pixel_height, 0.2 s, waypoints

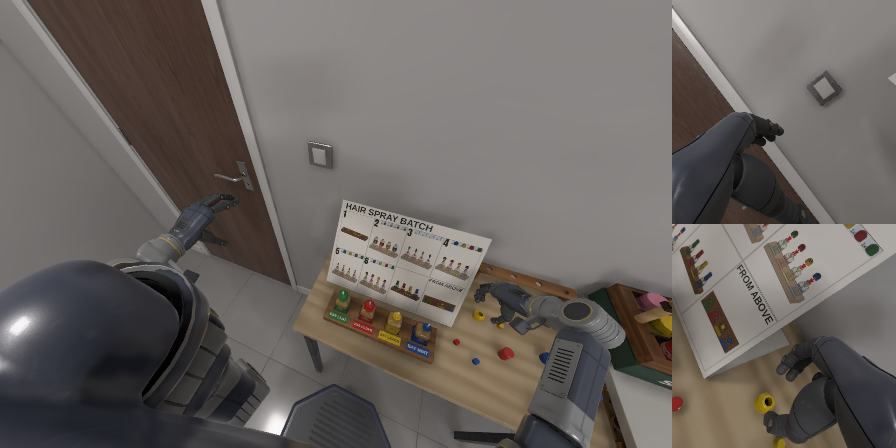R 438 646 252, -1 100 0, -20 0 98, 46, tips 15 16 124, 24 77 125, 6 77 126, -10 40 66, -21 39 59. L -287 439 403, 27 71 66, -27 71 -65, 96, tips 15 12 123, 21 -106 124, 4 -106 125, -13 -107 122, -28 -104 102. Base. Camera 732, 0 74 67, 100 0 0

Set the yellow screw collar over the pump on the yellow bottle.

R485309058501497499501t500500500i500501500m500501500r500500500l500500500 L227221293 B500500500
